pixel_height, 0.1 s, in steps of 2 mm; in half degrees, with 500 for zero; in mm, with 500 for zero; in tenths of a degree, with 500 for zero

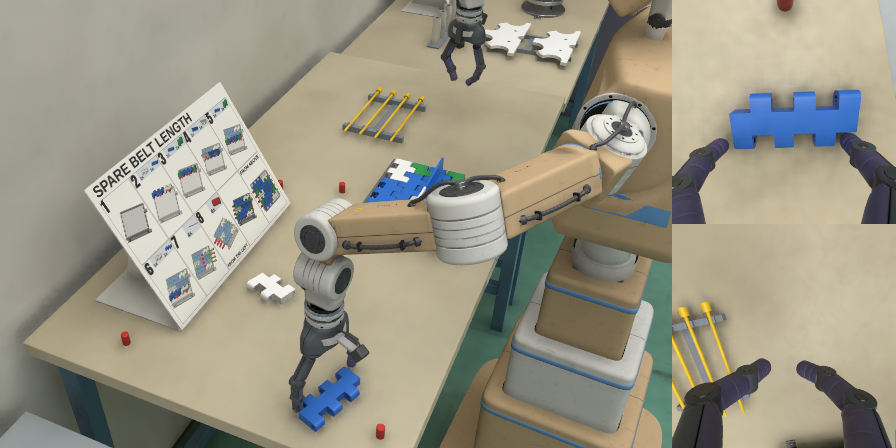R 302 827 1644, 0 100 0, 79 0 -62, 24, tips 0 -21 146, 0 20 146. L -18 946 805, 0 100 0, -69 0 -72, 108, tips 0 63 146, 0 -62 146. Base. Camera 1830, 0 61 79, 100 0 0

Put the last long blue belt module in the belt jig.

R461076501500500500501t500500500i500500500 L324382439500500500501t500500500i500500500
